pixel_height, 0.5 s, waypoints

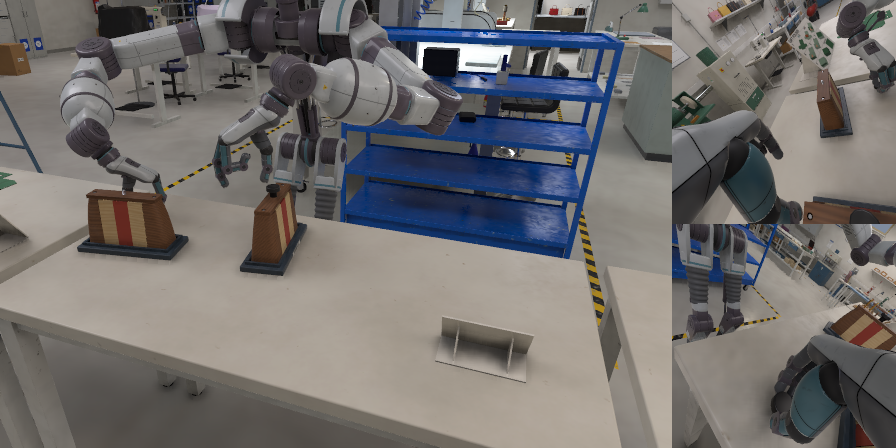R -562 595 1313, 0 100 0, 100 0 9, 27, tips 22 29 154, 34 77 155, 9 77 155. L -207 392 1031, 0 100 0, 94 0 35, 46, tips 21 -13 152, 22 -103 153, 9 -54 92. Base. Camera 627, 0 44 90, 100 -1 0

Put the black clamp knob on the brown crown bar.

R143195069500498500484t501522494i499489497m500489496 L243177235500500500499t500500500m500500500 B500500500
